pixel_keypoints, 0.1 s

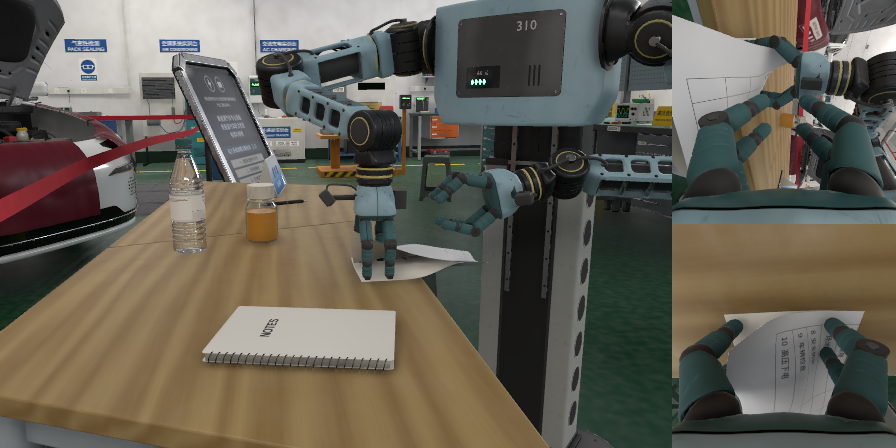R 64 65 968, 1 98 21, -7 -21 98, 84, tips 18 -51 131, 19 50 132, -19 50 131, -19 -50 131. L 184 -25 978, -96 28 -3, -26 -94 -22, 30, tips 18 23 131, 19 -23 131, -19 -23 131, -19 23 131. Camera 276, -1 -98 -20

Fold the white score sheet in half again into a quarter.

R537454501541572504533548498t501501500i500499500m500496501r500500500 L672448500602454499609499501i500500500m500501500r500500500
